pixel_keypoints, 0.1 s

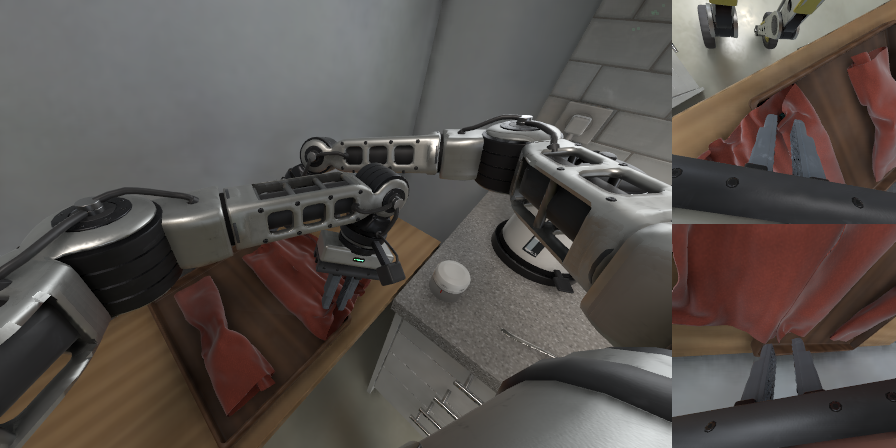R -147 20 535, -58 68 44, -6 50 -86, 19. L -3 132 428, -30 86 42, -94 -19 -29, 16. Base. Head -22 45. Camera 448, 0 -71 -71

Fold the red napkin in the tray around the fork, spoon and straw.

R463440486440495505435513497 L522517477491599505514601503 B500500500 E500500
